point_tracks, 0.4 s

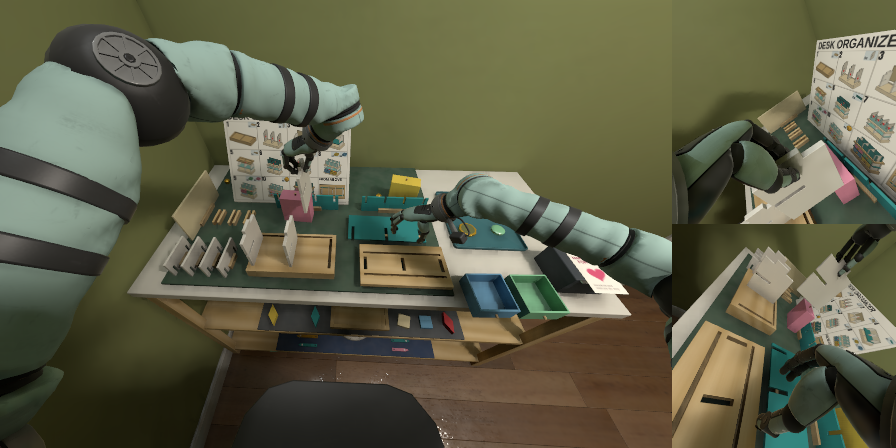R 188 29 594, 0 65 76, -85 -40 35, 54, tips 12 6 104, 17 73 105, 3 73 105. L -87 -139 563, 2 44 90, 100 3 -3, 3, tips 12 -31 104, 17 -46 106, 3 -47 105. Base. Camera 1380, -1 -66 -75
0: (418.7, 200.9, 0.503)
1: (419.7, 239.9, 0.581)
2: (392.8, 228.2, 0.607)
3: (0.012, 0.006, 0.104)
4: (0.017, 0.073, 0.105)
5: (0.003, 0.073, 0.105)
10: (291.2, 128.5, 0.455)
11: (305.0, 167.7, 0.563)
12: (295.9, 167.5, 0.564)
13: (0.012, -0.031, 0.104)
14: (0.017, -0.046, 0.106)
15: (0.003, -0.047, 0.105)
base: (0.000, 0.000, 0.000)

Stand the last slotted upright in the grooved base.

0: (418.6, 200.9, 0.503)
1: (419.6, 239.8, 0.581)
2: (392.7, 228.1, 0.607)
3: (0.013, 0.006, 0.104)
4: (0.018, 0.072, 0.105)
5: (0.003, 0.072, 0.105)
10: (317.6, 153.6, 0.440)
11: (326.1, 188.9, 0.548)
12: (318.0, 188.7, 0.548)
13: (0.015, -0.045, 0.098)
14: (0.017, -0.035, 0.101)
15: (0.003, -0.042, 0.103)
